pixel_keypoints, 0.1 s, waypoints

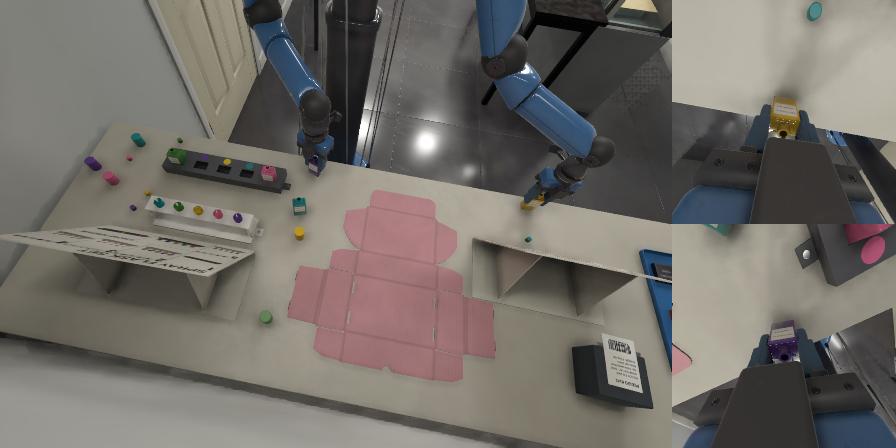R -64 -189 956, -6 44 90, -86 -47 17, 37. L 613 -76 945, -6 44 90, -99 -16 1, 37. Base. Camera 827, 6 -44 -90

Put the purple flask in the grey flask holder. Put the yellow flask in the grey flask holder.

R479358474485406477472395476 L732420473695453476710458476 B500499500
